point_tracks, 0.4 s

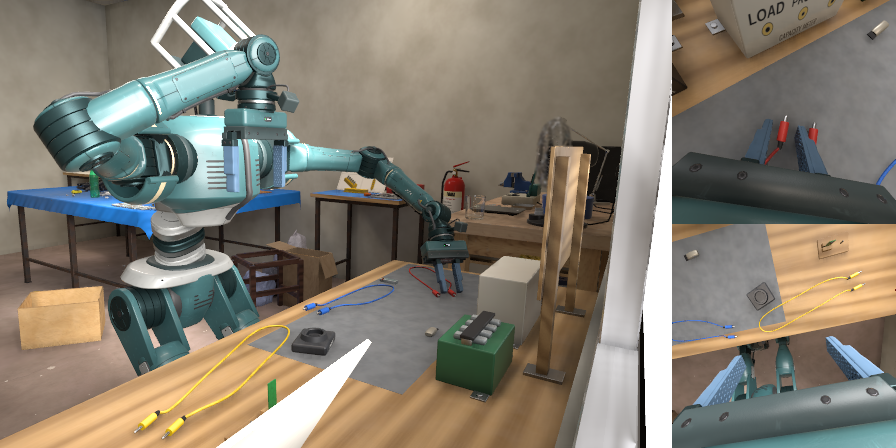R -135 -72 818, -2 99 17, -52 14 -84, 110. L 291 161 1194, 9 91 -41, -98 1 -19, 32. Base. Camera 375, 2 -99 -17
0: (255.8, 110.2, 0.798)
1: (279.8, 179.3, 0.873)
2: (229.9, 184.0, 0.763)
10: (441.7, 243.0, 1.244)
11: (440.8, 287.3, 1.189)
12: (460.0, 286.5, 1.199)
base: (0.000, 0.000, 0.000)

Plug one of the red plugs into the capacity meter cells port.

10: (441.7, 243.7, 1.244)
11: (440.8, 288.1, 1.190)
12: (460.0, 287.3, 1.199)
